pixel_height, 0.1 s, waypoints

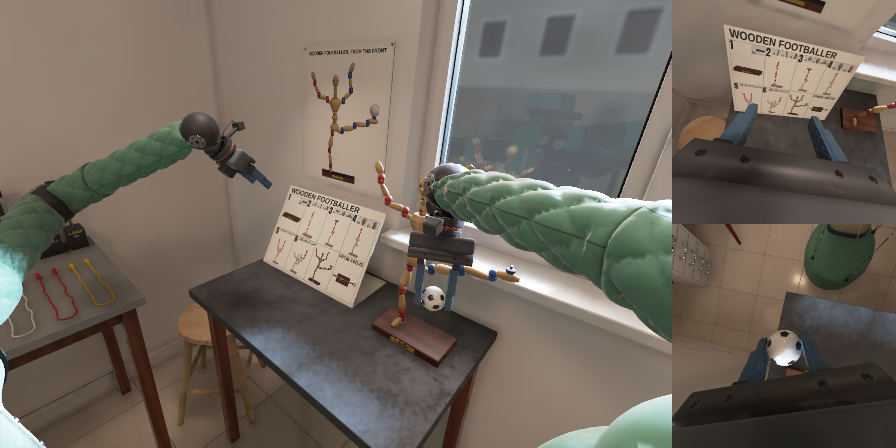R 185 365 508, -12 92 -38, -95 1 31, 42. L -211 267 919, 53 71 46, 68 -4 -73, 71. Camera 630, 1 39 92, 100 -2 0

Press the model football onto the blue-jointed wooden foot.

R453289289500528500490 L258180363500500500500
